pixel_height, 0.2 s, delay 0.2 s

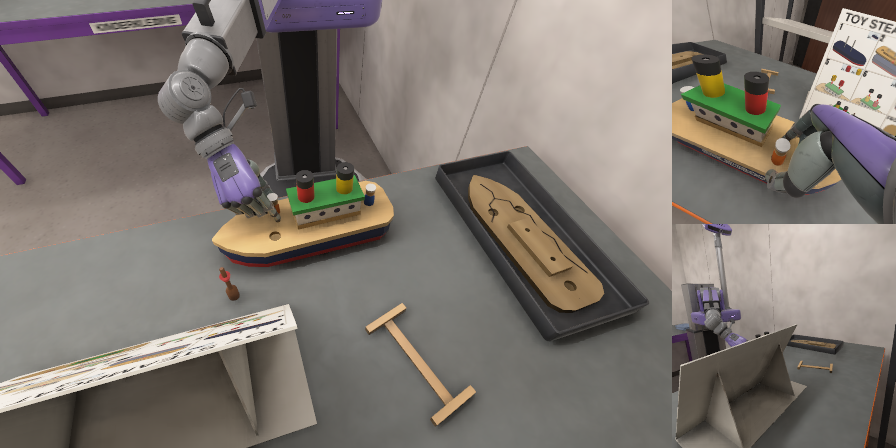R -113 493 431, 41 91 13, 30 0 -95, 24, tips 15 16 122, 15 75 123, 7 34 80, -8 30 75, -17 31 65. Base. Camera 574, 1 79 62, 100 -1 0

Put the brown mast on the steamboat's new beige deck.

R262192131500500500496t500504500i500500500m500502505r500501502l500501506 B500500500
